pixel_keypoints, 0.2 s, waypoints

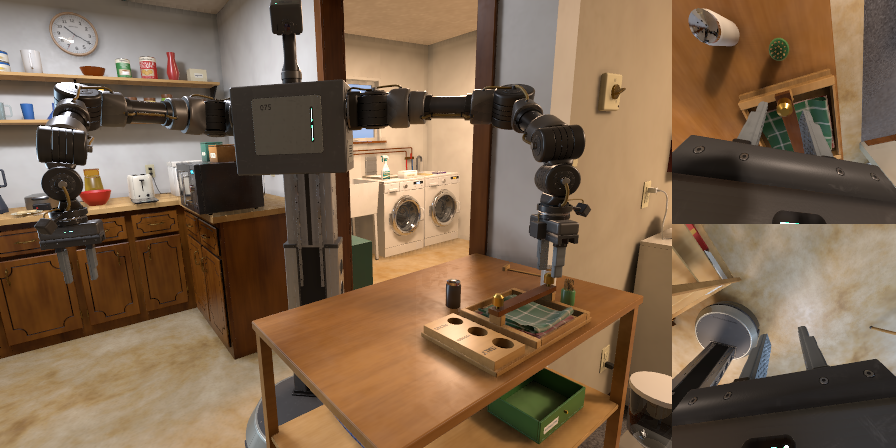R -573 116 839, 4 98 21, -94 12 -33, 38. L 499 104 872, 4 98 21, 6 21 -98, 44. Base. Camera 1273, -4 -98 -21

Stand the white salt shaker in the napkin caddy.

R236498501 L716474518721554515703541521 B500500500
